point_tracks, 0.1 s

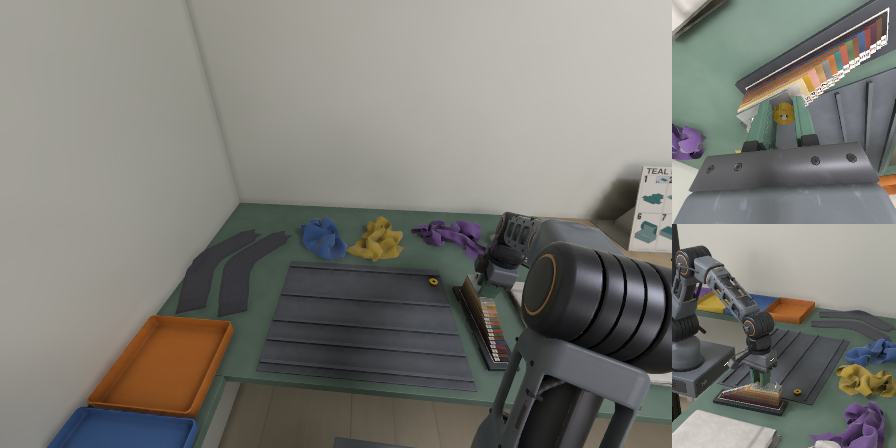R 393 165 655, 0 80 59, -33 56 -76, 24. Base. Camera 628, 0 -80 -60
0: (504.6, 252.7, 0.583)
1: (485.1, 280.5, 0.671)
2: (487.2, 293.2, 0.638)
base: (0.000, 0.000, 0.000)

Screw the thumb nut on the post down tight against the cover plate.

0: (504.4, 252.8, 0.583)
1: (489.1, 282.4, 0.666)
2: (482.6, 291.1, 0.643)
